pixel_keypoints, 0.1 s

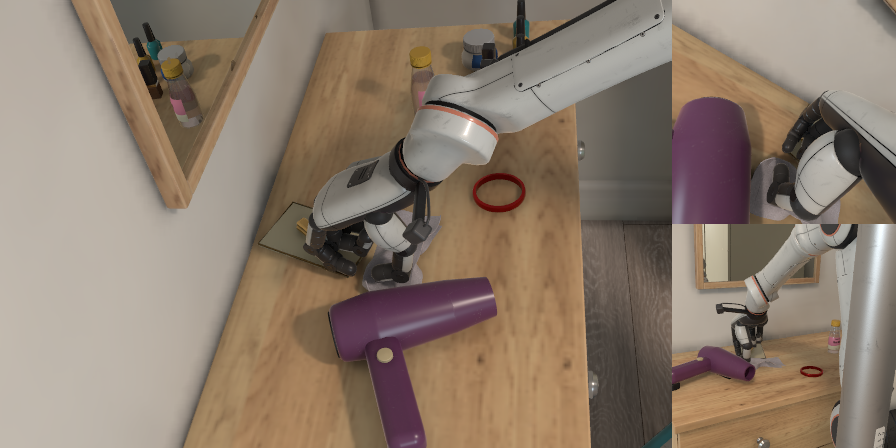R 40 67 1000, 17 69 70, -91 -16 37, 8, tips 25 45 155, 25 88 157, 9 61 105, -14 57 94, -30 56 84. Camera 1664, -17 -69 -70

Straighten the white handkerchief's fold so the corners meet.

R514475496540575496516569497t500500500i500500500m500500500l501500501
